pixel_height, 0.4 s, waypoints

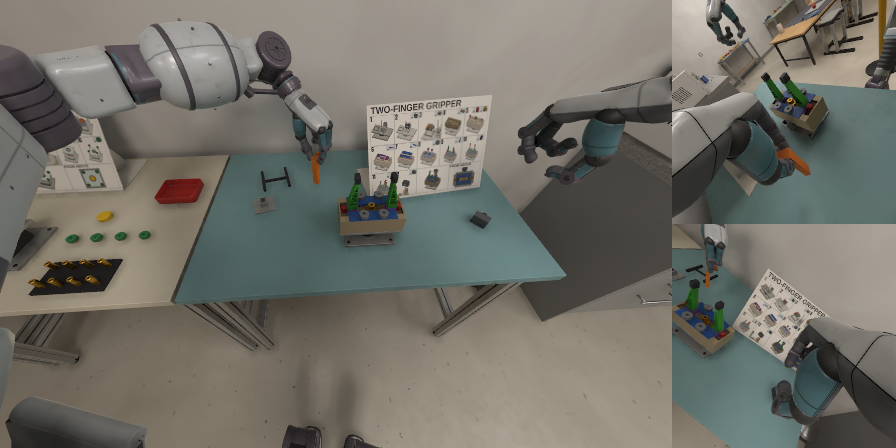R 382 261 347, 0 100 0, -26 0 97, 13, tips 24 34 133, 26 82 135, 9 54 93. L -58 382 567, 4 100 -4, -88 5 47, 6, tips 21 -38 153, 24 -73 155, 9 -56 79. Base. Head 11 51. Camera 560, 0 77 63, 100 0 0

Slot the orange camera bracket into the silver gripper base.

R538168300500500500501t500500500i499501500m500500500 L360162192501442498494t501487497i502514496m500500500 B500500500
